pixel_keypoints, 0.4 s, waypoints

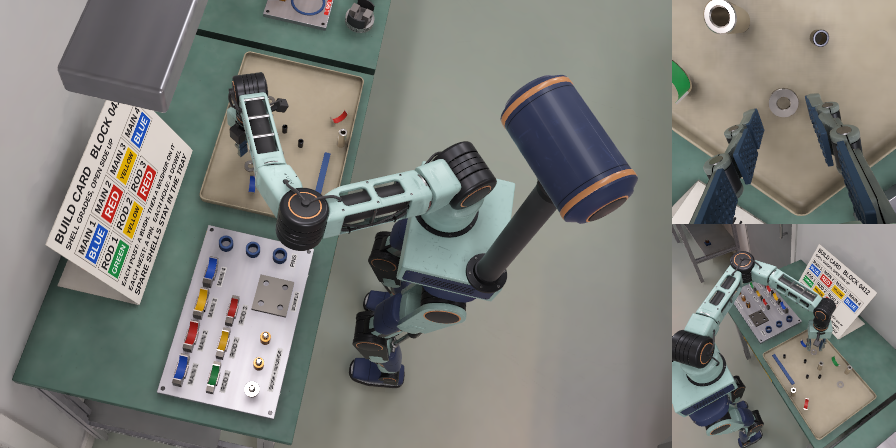R -209 -166 1808, -10 42 90, 72 65 -22, 45. Base. Camera 1641, 10 -42 -90

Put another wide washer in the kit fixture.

R414371518405395517424420517 B500500500
